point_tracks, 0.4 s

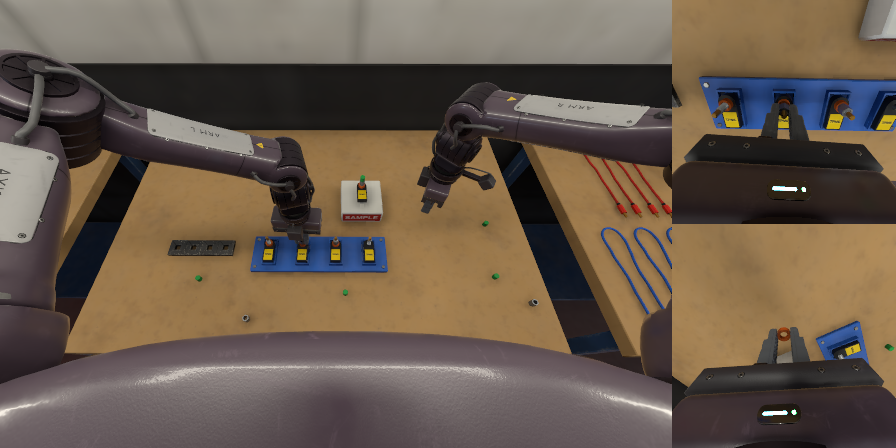R 238 -50 706, 0 50 87, -40 79 -46, 17. L -90 39 717, 0 51 86, 100 7 -4, 13. Base. Head 0 60. Camera 703, 0 -50 -86
0: (442.0, 173.3, 0.602)
1: (428.2, 198.4, 0.715)
2: (424.7, 209.4, 0.698)
10: (295.1, 213.6, 0.613)
11: (307.0, 238.4, 0.716)
12: (294.5, 237.5, 0.717)
base: (0.000, 0.000, 0.000)
head: (0.001, 1.040)

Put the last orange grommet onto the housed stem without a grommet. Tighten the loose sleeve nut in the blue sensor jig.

0: (406.4, 188.1, 0.581)
1: (396.1, 213.9, 0.690)
2: (395.5, 220.6, 0.680)
10: (294.9, 214.3, 0.614)
11: (302.7, 241.1, 0.714)
12: (298.8, 235.4, 0.722)
head: (0.003, 1.038)
